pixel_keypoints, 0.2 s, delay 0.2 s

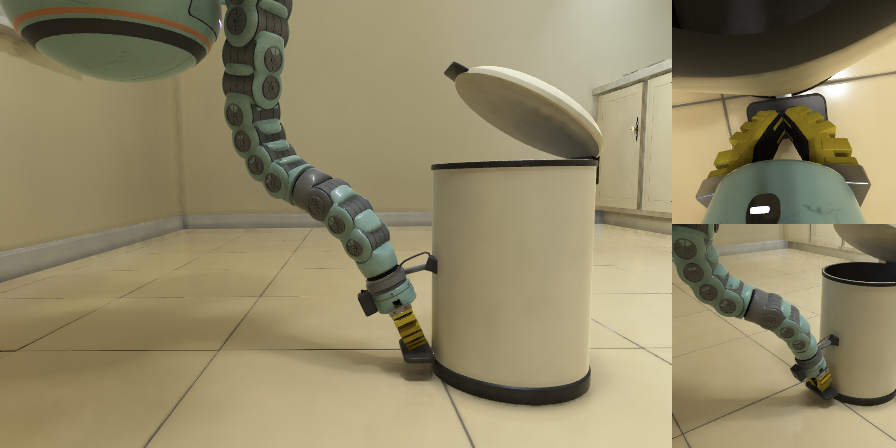R 132 192 760, 44 90 7, -3 10 -99, 0. Camera 322, -2 -100 -10

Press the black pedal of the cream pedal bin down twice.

R546564499575654503577662496
